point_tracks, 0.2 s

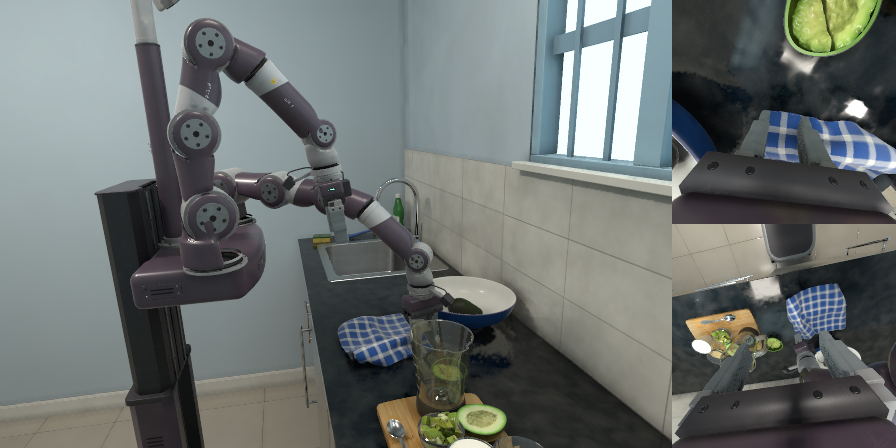R 5 17 953, 19 95 25, -14 -23 96, 94. L 236 301 1097, 11 97 21, -92 18 -35, 40. Camera 1513, -6 -97 -24
0: (327.0, 179.8, 0.922)
1: (341.1, 237.0, 0.898)
2: (333.8, 224.7, 1.008)
10: (420.7, 294.1, 1.072)
11: (414.4, 339.6, 1.087)
12: (433.3, 333.3, 1.108)

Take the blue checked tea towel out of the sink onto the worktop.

0: (327.0, 179.8, 0.923)
1: (341.1, 237.0, 0.898)
2: (333.9, 224.8, 1.008)
10: (419.5, 296.7, 1.083)
11: (414.4, 342.8, 1.090)
12: (433.1, 336.5, 1.112)
